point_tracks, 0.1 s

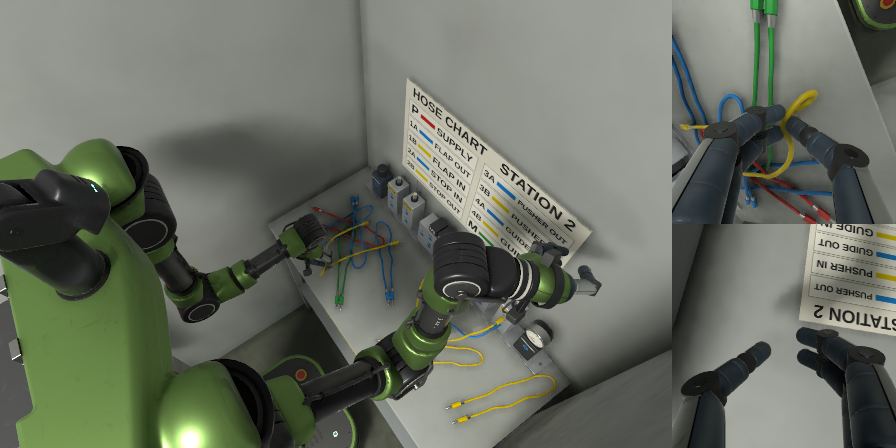R 381 66 693, 74 -12 66, -63 -48 62, 24, tips 0 -21 145, 12 20 147, -12 20 147. L -36 125 1364, 44 42 79, -90 16 41, 0, tips 0 10 146, 12 -7 148, -12 -6 148. Base. Camera 1277, -10 -52 -85
0: (537.7, 278.7, 0.613)
1: (582.2, 270.9, 0.679)
2: (556.3, 256.5, 0.706)
3: (0.000, -0.021, 0.145)
4: (0.012, 0.020, 0.147)
5: (-0.012, 0.020, 0.147)
10: (305.3, 248.1, 1.268)
11: (321.0, 262.6, 1.368)
12: (326.6, 261.8, 1.360)
13: (0.000, 0.010, 0.146)
14: (0.012, -0.007, 0.148)
15: (-0.012, -0.006, 0.148)
base: (0.000, 0.000, 0.000)

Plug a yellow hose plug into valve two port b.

0: (537.8, 278.8, 0.613)
1: (582.3, 271.0, 0.679)
2: (556.3, 256.6, 0.706)
4: (0.012, 0.019, 0.147)
10: (305.4, 248.2, 1.270)
11: (321.0, 262.6, 1.369)
12: (326.6, 261.8, 1.361)
13: (0.000, -0.004, 0.139)
14: (0.012, 0.003, 0.143)
15: (-0.012, 0.004, 0.142)
